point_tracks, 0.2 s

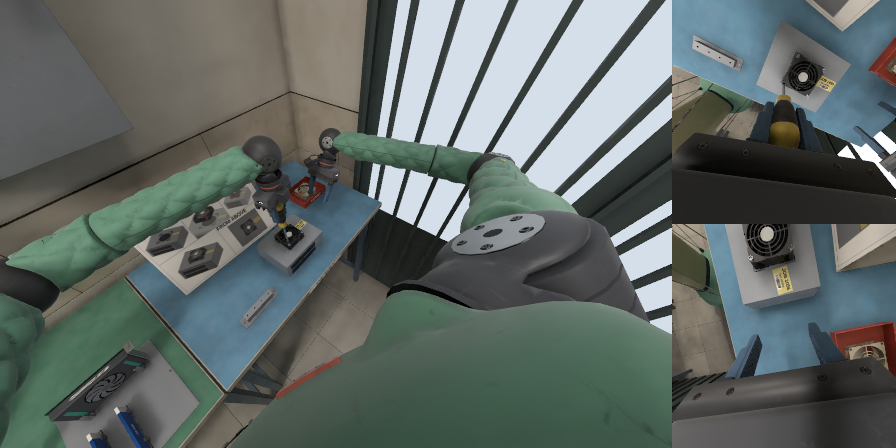R -70 -114 883, -26 84 48, -81 -46 36, 66. L -172 -27 683, 0 63 77, 37 -72 59, 29. Base. Head -38 50. Camera 773, 0 -64 -77
0: (324.4, 164.8, 0.826)
1: (325.9, 198.7, 0.868)
2: (308.8, 189.7, 0.899)
10: (269.8, 183.7, 0.590)
11: (282.7, 208.6, 0.698)
12: (274.4, 219.7, 0.669)
base: (0.000, 0.000, 0.000)
head: (-0.664, 0.872)

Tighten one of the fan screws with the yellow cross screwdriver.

10: (270.0, 184.0, 0.592)
11: (280.4, 211.9, 0.691)
12: (277.0, 216.4, 0.679)
